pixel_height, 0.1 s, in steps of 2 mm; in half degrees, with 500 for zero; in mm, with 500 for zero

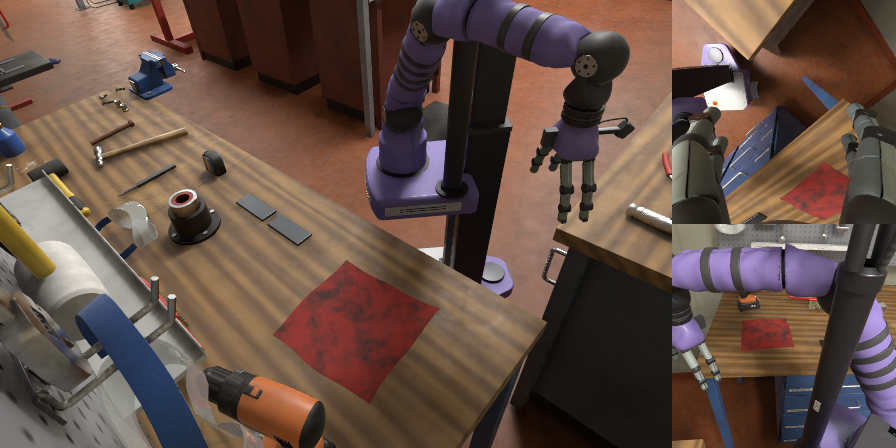R 363 552 637, 0 100 0, 0 0 -100, 126, tips 18 -74 147, 18 74 147, -18 74 147, -18 -74 147. Camera 1618, -7 68 73, 99 11 0

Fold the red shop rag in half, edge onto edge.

R546192532500494500486t500512500i500489500m500489500r500511500
